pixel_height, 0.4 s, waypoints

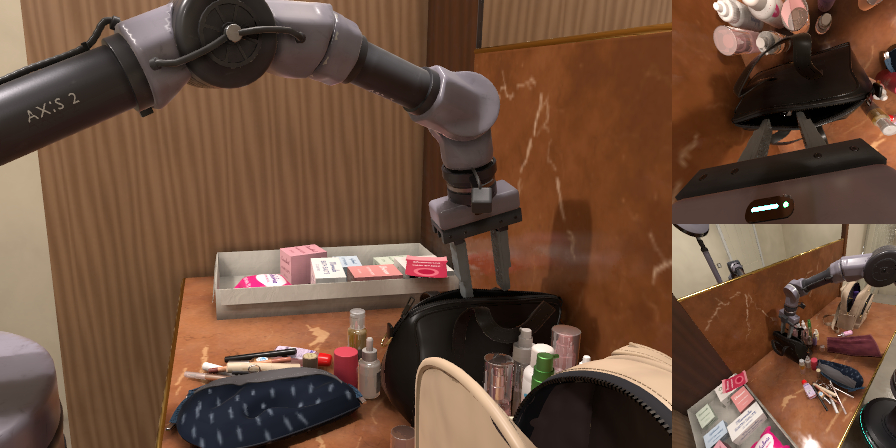R 213 280 808, 22 95 22, -96 25 -15, 44. Camera 443, 0 23 97, 100 0 0

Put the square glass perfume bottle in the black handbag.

R474267190501525504500
